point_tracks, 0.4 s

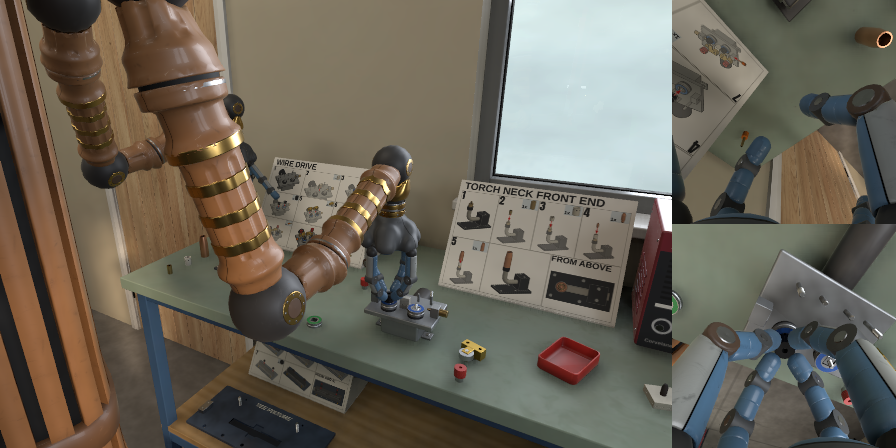R 118 146 1025, 1 94 35, 68 24 -69, 19, tips 0 -18 178, 19 0 179, -1 20 179, -19 1 180. L -319 -94 1509, 1 94 35, -44 32 -84, 51, tips 0 35 179, 145 0 158, 0 -35 179, -145 0 158. Base. Camera 606, -1 -94 -35
0: (389.2, 238.8, 0.984)
1: (381.2, 285.6, 1.038)
2: (394.4, 291.5, 1.012)
3: (0.000, -0.018, 0.178)
4: (0.019, 0.000, 0.179)
5: (-0.001, 0.020, 0.179)
6: (-0.019, 0.001, 0.180)
10: (234.8, 158.6, 1.467)
11: (231.3, 197.5, 1.480)
12: (244.6, 191.7, 1.539)
13: (0.000, 0.035, 0.179)
14: (0.145, 0.000, 0.158)
15: (0.000, -0.035, 0.179)
16: (-0.145, 0.000, 0.158)
base: (0.000, 0.000, 0.000)

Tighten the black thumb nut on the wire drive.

0: (389.4, 237.5, 0.983)
1: (377.0, 287.3, 1.025)
2: (398.6, 287.2, 1.024)
3: (0.000, -0.023, 0.178)
4: (0.025, 0.000, 0.179)
5: (0.000, 0.025, 0.178)
6: (-0.025, 0.000, 0.179)
10: (234.8, 158.6, 1.467)
11: (231.3, 197.5, 1.479)
12: (244.6, 191.7, 1.539)
14: (0.146, 0.000, 0.158)
16: (-0.146, 0.000, 0.158)
